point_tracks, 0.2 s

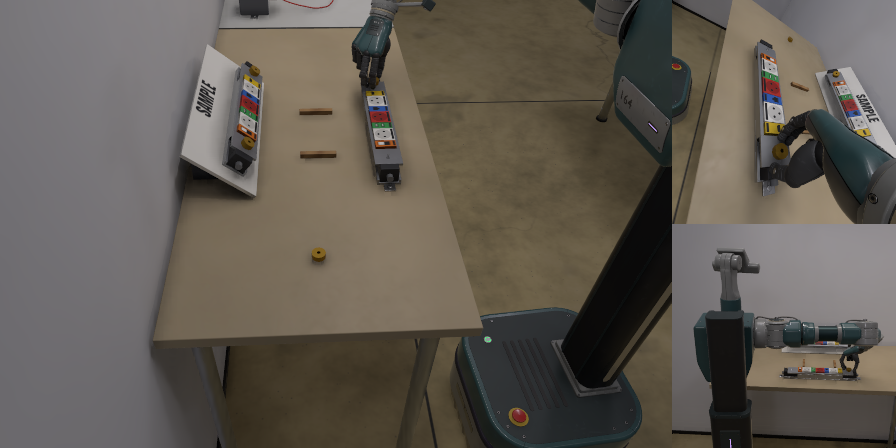R 94 -359 1339, -2 71 71, -44 63 -64, 36, tips 16 22 124, 24 73 126, 6 73 125, -10 41 61, -22 40 55. Base. Camera 744, 2 -71 -70
0: (376.9, 30.3, 1.254)
1: (377.9, 71.9, 1.357)
2: (368.8, 82.3, 1.321)
3: (0.016, 0.022, 0.124)
4: (0.024, 0.073, 0.126)
5: (0.006, 0.073, 0.125)
6: (-0.010, 0.041, 0.061)
7: (-0.022, 0.040, 0.055)
base: (0.000, 0.000, 0.000)

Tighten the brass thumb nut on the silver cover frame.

0: (376.2, 30.4, 1.254)
1: (371.9, 71.5, 1.358)
2: (373.6, 83.1, 1.319)
4: (0.023, 0.072, 0.125)
6: (-0.010, 0.039, 0.064)
7: (-0.021, 0.040, 0.058)
